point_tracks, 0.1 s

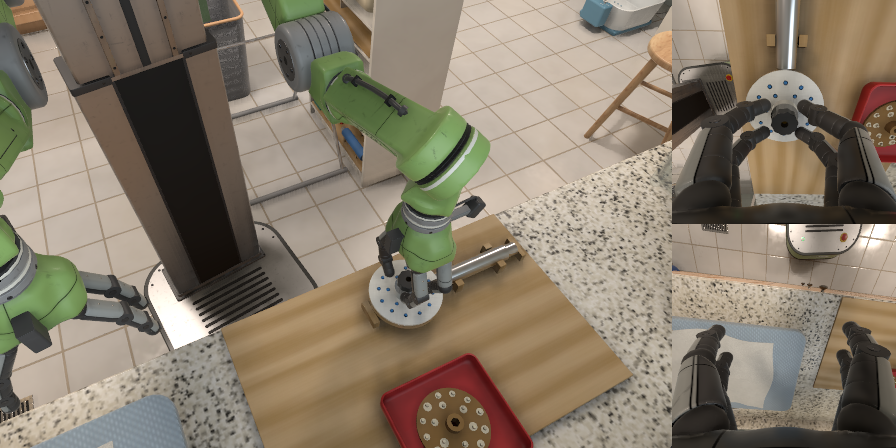R -274 132 509, -1 60 80, 83 -44 34, 126, tips 18 -74 147, 18 74 147, -18 74 147, -18 -74 147. L 106 79 691, -1 60 80, 43 73 -54, 29, tips 18 22 147, 18 -23 147, -18 -25 147, -18 22 147. Camera 1531, 1 -60 -80
0: (18.2, 292.6, 0.413)
1: (3.7, 385.7, 0.485)
2: (143.4, 312.5, 0.534)
3: (0.018, -0.074, 0.147)
4: (0.018, 0.074, 0.147)
5: (-0.018, 0.074, 0.147)
6: (-0.018, -0.074, 0.147)
10: (421.1, 228.6, 0.595)
11: (417.2, 291.2, 0.678)
12: (399.9, 264.7, 0.704)
13: (0.018, 0.022, 0.147)
14: (0.018, -0.023, 0.147)
15: (-0.018, -0.025, 0.147)
16: (-0.018, 0.022, 0.147)

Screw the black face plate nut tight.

0: (18.0, 292.6, 0.414)
1: (3.6, 385.7, 0.485)
2: (143.3, 312.6, 0.534)
10: (421.3, 227.2, 0.593)
11: (421.9, 285.0, 0.681)
12: (395.1, 268.6, 0.697)
13: (0.019, 0.020, 0.146)
14: (0.018, -0.021, 0.147)
15: (-0.018, -0.021, 0.147)
16: (-0.018, 0.021, 0.146)
